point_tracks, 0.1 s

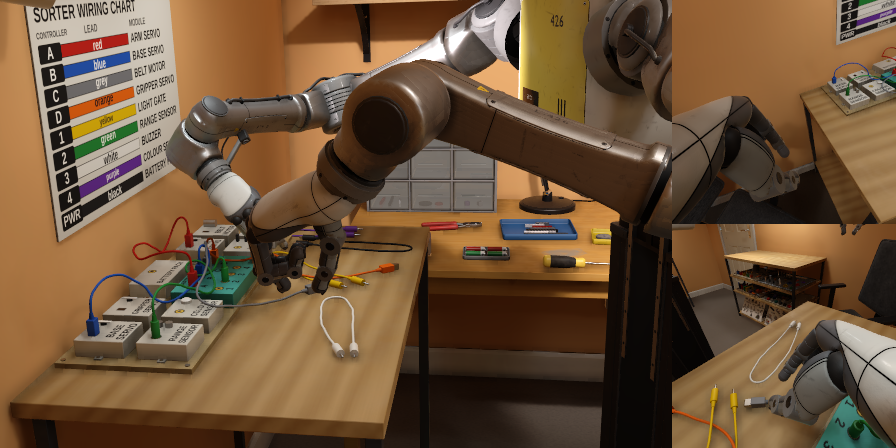R -101 27 1475, 59 72 36, 25 26 -93, 10, tips 15 32 134, 16 70 136, 7 47 80, -11 43 71. L -37 59 869, 8 80 59, 99 0 -14, 11, tips 15 -32 134, 17 -69 135, 7 -47 80, -11 -43 71. Base. Camera 545, -4 -96 -28
0: (235.2, 188.0, 1.431)
1: (276.5, 235.6, 1.489)
2: (279.7, 240.4, 1.461)
3: (0.015, 0.032, 0.134)
4: (0.016, 0.070, 0.136)
5: (0.007, 0.047, 0.080)
6: (-0.011, 0.043, 0.071)
10: (286.1, 184.1, 0.798)
11: (314.1, 279.5, 0.867)
12: (285.3, 279.2, 0.871)
13: (0.015, -0.032, 0.134)
14: (0.017, -0.069, 0.135)
15: (0.007, -0.047, 0.080)
16: (-0.011, -0.043, 0.071)
base: (0.000, 0.000, 0.000)

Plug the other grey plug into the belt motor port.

0: (233.9, 202.4, 1.396)
1: (274.1, 246.2, 1.468)
2: (280.9, 250.8, 1.442)
10: (286.2, 184.4, 0.797)
11: (313.9, 279.7, 0.867)
12: (285.4, 279.3, 0.871)
14: (0.016, -0.070, 0.135)
16: (-0.011, -0.044, 0.071)
